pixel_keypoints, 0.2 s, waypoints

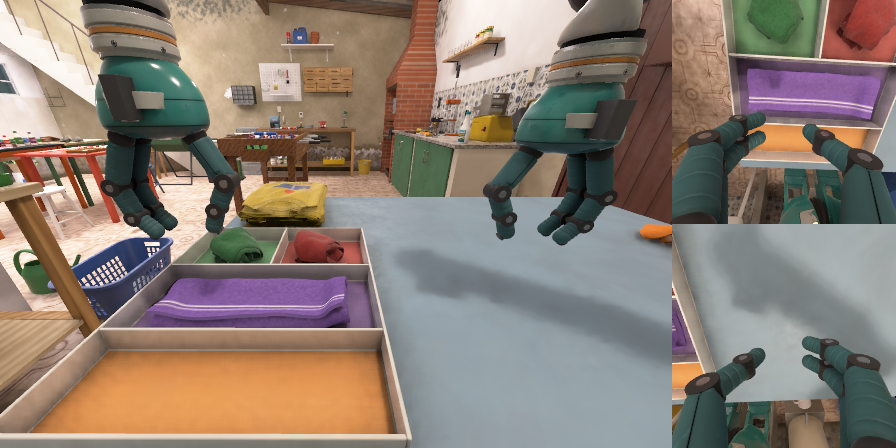R 233 3 285, 0 91 40, 100 0 0, 40, tips 0 -29 145, 12 28 147, -12 28 147. L -165 -4 265, 0 91 41, 100 0 0, 40, tips 0 29 145, 12 -28 147, -12 -28 147. Base. Head 0 24. Camera 251, 0 -91 -41

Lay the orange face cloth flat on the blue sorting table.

R732338501666503500720503500t500500500i500499499m500501500 L316310503375493502326493502t500500500i500500500m500500500 B512415501
